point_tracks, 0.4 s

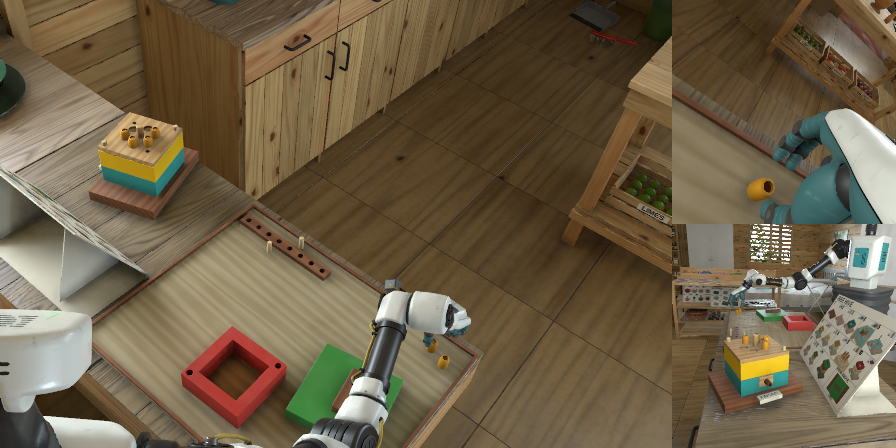R 215 238 1493, -9 69 72, 65 -51 57, 37, tips 15 21 124, 24 73 125, 6 73 125, -10 40 66, -22 39 59. Base. Camera 1288, 10 -69 -72
0: (446.4, 299.7, 1.407)
1: (427.2, 341.5, 1.477)
2: (442.2, 325.6, 1.510)
3: (0.015, 0.021, 0.124)
4: (0.024, 0.073, 0.125)
5: (0.006, 0.073, 0.125)
6: (-0.010, 0.040, 0.066)
7: (-0.022, 0.039, 0.059)
base: (0.000, 0.000, 0.000)

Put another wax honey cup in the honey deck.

0: (444.1, 308.0, 1.428)
1: (425.2, 348.9, 1.498)
2: (440.2, 333.0, 1.531)
4: (0.024, 0.074, 0.125)
7: (-0.021, 0.039, 0.059)
